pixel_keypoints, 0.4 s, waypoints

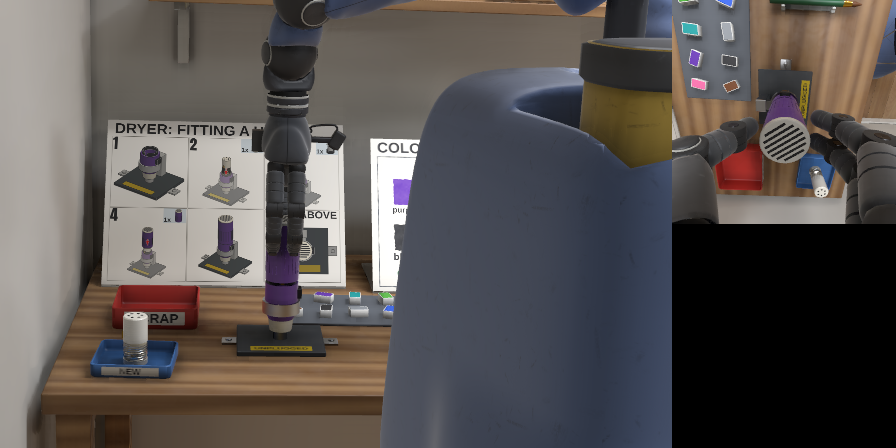R -78 14 1643, -5 97 24, 7 24 -97, 60, tips 0 -42 176, 15 40 178, -15 40 178. Camera 584, 4 -97 -24

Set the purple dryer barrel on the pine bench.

R449394500467507495427520505t500499500i500500500m500500500
